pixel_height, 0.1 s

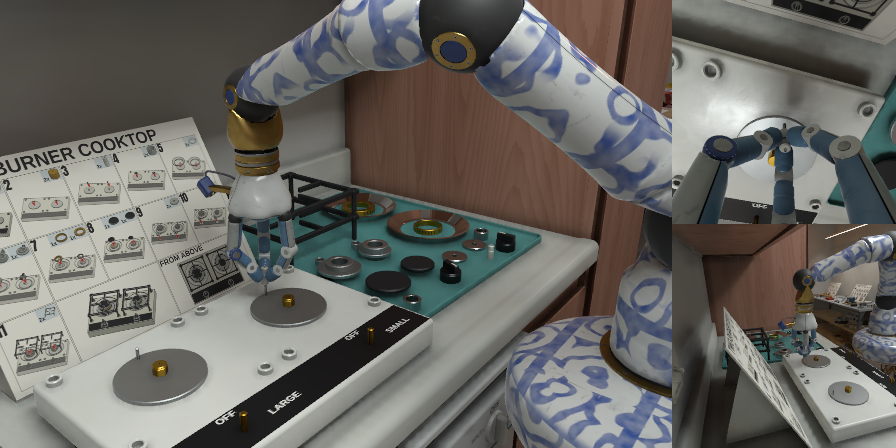R -108 381 803, 0 100 0, 83 0 56, 6, tips 0 -11 146, 10 5 146, -9 5 146. Base. Camera 472, -1 36 93, 100 2 0

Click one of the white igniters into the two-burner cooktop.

R264272088500500500494t500508496i489494494m511494494 B500500500
